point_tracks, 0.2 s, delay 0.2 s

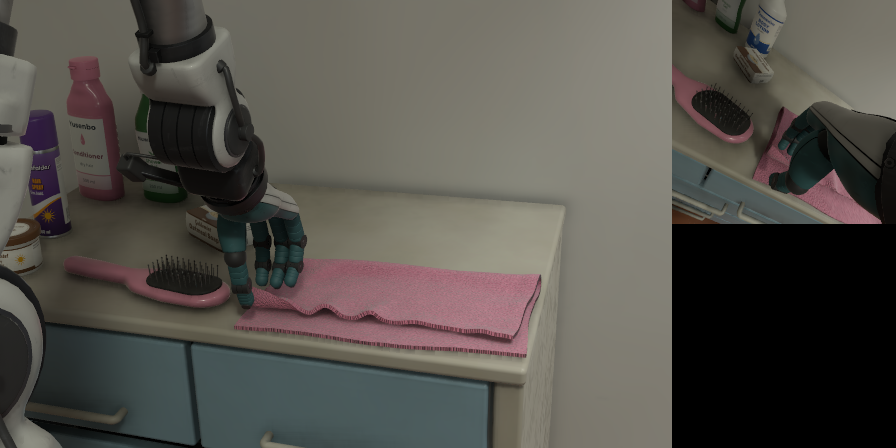R -84 64 969, 4 92 38, 35 -37 86, 35, tips 15 22 124, 21 72 126, 4 72 125, -13 72 122. Camera 1305, -4 -92 -38
0: (247.4, 176.2, 0.923)
1: (244.4, 294.8, 0.945)
2: (266.3, 272.8, 0.992)
3: (0.015, 0.022, 0.124)
4: (0.021, 0.072, 0.126)
5: (0.004, 0.072, 0.125)
6: (-0.013, 0.072, 0.122)

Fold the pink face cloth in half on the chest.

0: (243.9, 137.8, 0.908)
1: (241.0, 259.3, 0.930)
2: (263.3, 238.8, 0.977)
5: (0.004, 0.073, 0.126)
6: (-0.013, 0.071, 0.122)
